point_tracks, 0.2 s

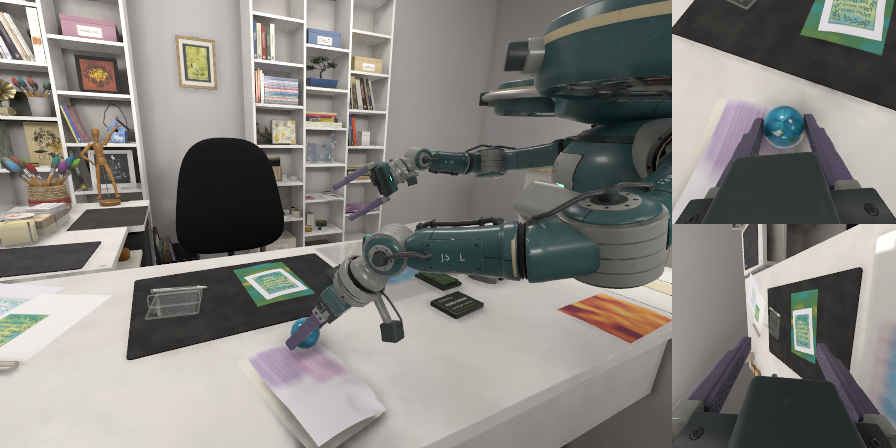R 25 -57 851, -85 51 -17, 42 83 37, 80. L -51 181 556, -53 65 55, 57 -20 80, 49. Camera 348, 3 -96 -27
0: (383.6, 177.6, 0.871)
1: (336.4, 183.4, 0.832)
2: (352.8, 217.0, 0.869)
10: (344.0, 293.6, 0.490)
11: (317.0, 323.0, 0.583)
12: (290.4, 342.2, 0.529)

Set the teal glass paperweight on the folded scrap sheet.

0: (383.6, 177.5, 0.871)
1: (336.4, 183.4, 0.832)
2: (352.7, 217.0, 0.869)
10: (343.2, 294.9, 0.490)
11: (315.3, 324.7, 0.581)
12: (290.8, 342.4, 0.531)
